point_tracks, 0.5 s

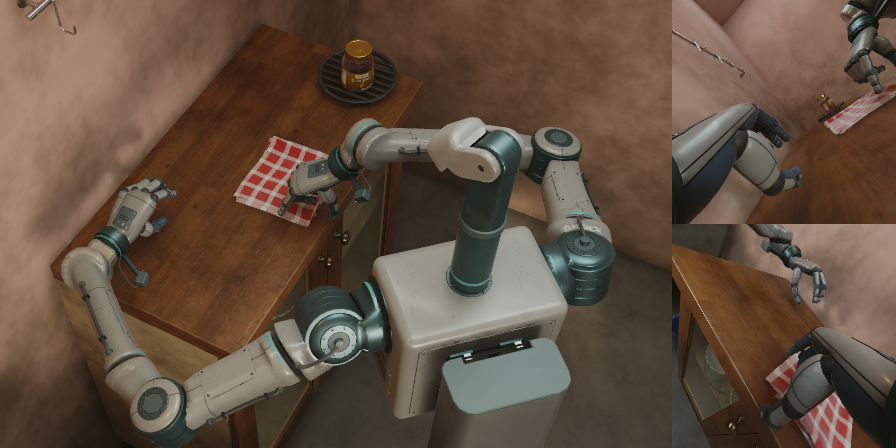R -58 -22 1823, -8 61 79, -100 -7 -5, 50, tips 15 1 122, 16 96 121, 7 36 87, -9 32 78, -19 33 71. L -327 -35 1796, 34 -14 93, -31 92 25, 41, tips 15 -16 122, 21 -73 123, 4 -72 123, -13 -73 120, -28 -79 107. Camera 2358, 1 -61 -79
0: (308.7, 171.6, 1.728)
1: (323.1, 213.1, 1.825)
2: (287.2, 210.5, 1.821)
3: (0.015, 0.001, 0.122)
4: (0.016, 0.096, 0.121)
5: (0.007, 0.036, 0.087)
6: (-0.009, 0.032, 0.078)
7: (-0.019, 0.033, 0.071)
10: (130.7, 212.5, 1.685)
11: (160.5, 219.2, 1.804)
12: (168.8, 189.8, 1.789)
13: (0.015, -0.016, 0.122)
14: (0.021, -0.073, 0.123)
15: (0.004, -0.072, 0.123)
16: (-0.013, -0.073, 0.120)
17: (-0.028, -0.079, 0.107)

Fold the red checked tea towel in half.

0: (310.8, 172.5, 1.734)
1: (318.9, 213.5, 1.830)
2: (295.3, 211.7, 1.828)
3: (0.015, 0.015, 0.122)
4: (0.016, 0.074, 0.123)
5: (0.007, 0.036, 0.086)
7: (-0.018, 0.032, 0.071)
10: (130.6, 212.6, 1.685)
11: (160.4, 219.2, 1.804)
12: (168.7, 189.8, 1.789)
13: (0.015, -0.017, 0.122)
17: (-0.028, -0.080, 0.107)
